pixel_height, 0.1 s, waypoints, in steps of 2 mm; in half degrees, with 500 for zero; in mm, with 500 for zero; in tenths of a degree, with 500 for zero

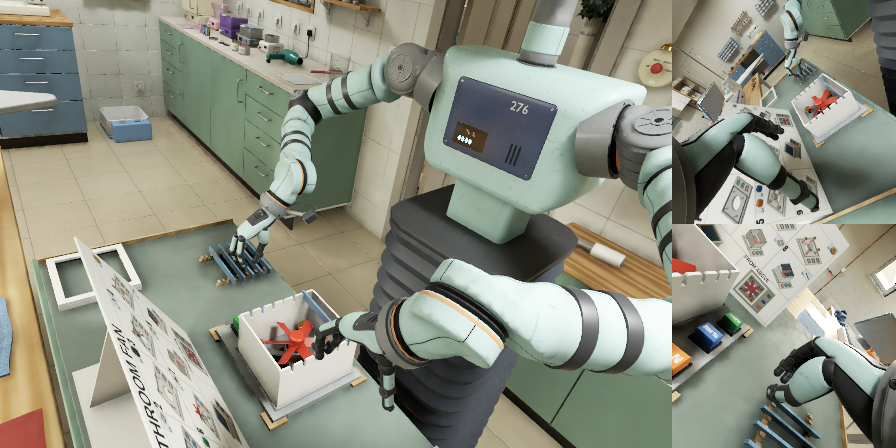R -107 561 762, -1 100 -1, -83 -2 -55, 12, tips 13 27 105, 18 52 105, 3 51 106. L 79 407 353, 0 100 1, 72 0 -70, 81, tips 13 10 103, 18 -89 104, 3 -90 105. Base. Camera 1512, 7 51 86, 99 -14 0

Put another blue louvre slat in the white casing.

R235253469500503501500t500500500i500500500m500500500 L354373553500498500500 B500500500
